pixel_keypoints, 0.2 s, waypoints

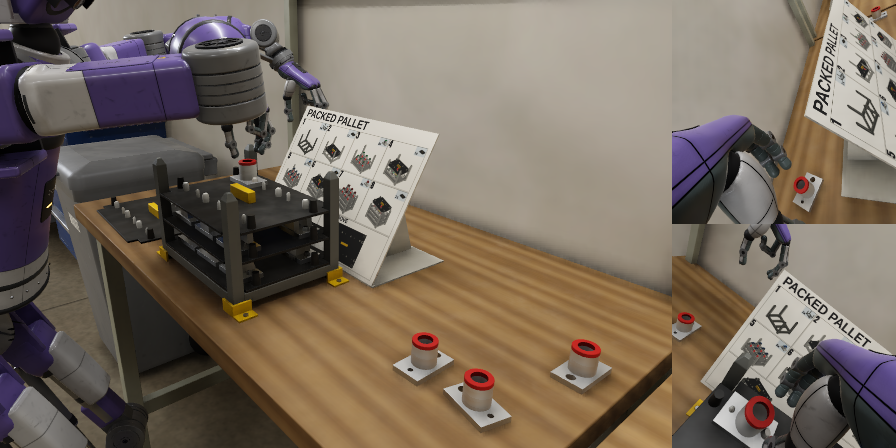R -177 -150 1039, 0 93 37, 74 -25 62, 40, tips 15 19 124, 24 76 126, 6 74 125, -10 42 57. L -83 -271 1329, -1 94 35, -96 -11 26, 54, tips 15 -12 125, 24 -81 125, 6 -82 125, -10 -40 66. Base. Camera 451, 0 -93 -36

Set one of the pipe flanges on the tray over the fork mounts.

R407274447395375445426367452t500495500i500504500m500505500r500498507 L485287511471357514500360510t500500500i500500500m500500500r500500500 B500500500
